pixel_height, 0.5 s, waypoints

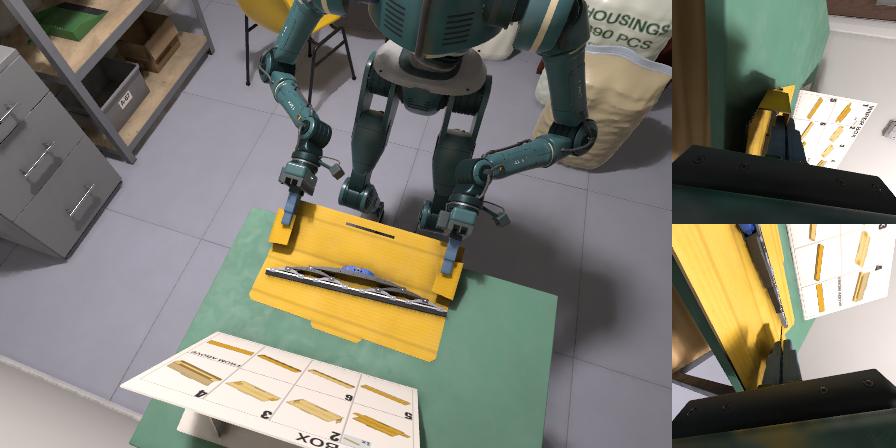R -141 816 473, -31 41 -86, -14 -91 -38, 1. L 198 816 349, -31 41 -86, -14 -91 -38, 1. Base. Camera 871, -3 87 49, 100 4 0

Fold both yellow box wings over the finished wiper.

R289220040467501513499 L445266040467500512499 B500500500
